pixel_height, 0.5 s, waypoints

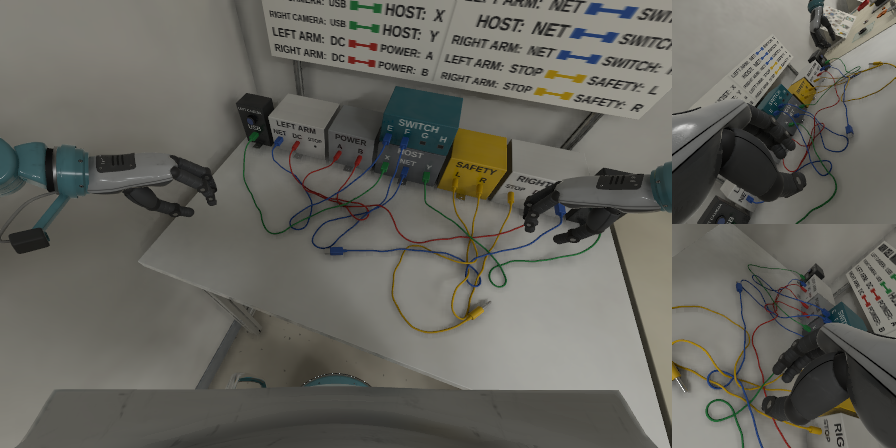R 358 374 247, 0 100 0, -76 0 65, 28, tips 15 25 124, 24 68 125, 6 69 125. L -230 342 278, 31 93 18, -84 36 -42, 28, tips 15 -25 124, 24 -68 125, 6 -68 125. Base. Head 0 55. Camera 547, 0 82 57, 100 0 0

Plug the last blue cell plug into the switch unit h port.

R546229172500500500501t500500500i500501500m500500500 L276139244506460458501t500500500i500500500m500500500 B500500500
